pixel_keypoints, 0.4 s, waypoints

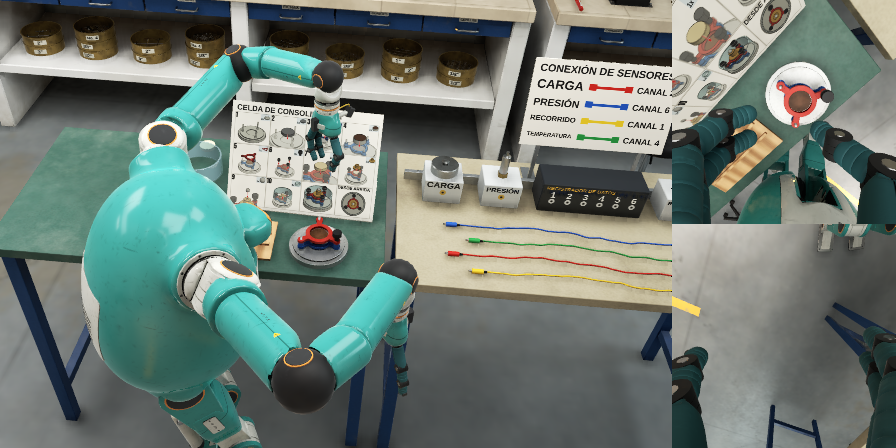R 99 273 1359, -5 75 66, -42 -62 67, 126, tips 0 -75 146, 12 74 147, -12 74 147. L -27 -161 1698, -4 75 66, 59 55 -59, 45, tips 0 31 145, 12 -31 147, -12 -31 146. Base. Camera 1260, 4 -75 -66

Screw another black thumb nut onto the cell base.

R554642500565742500531661500i500500500m500500500 L469271540475342537461323539t500500500m500500500 B500500500
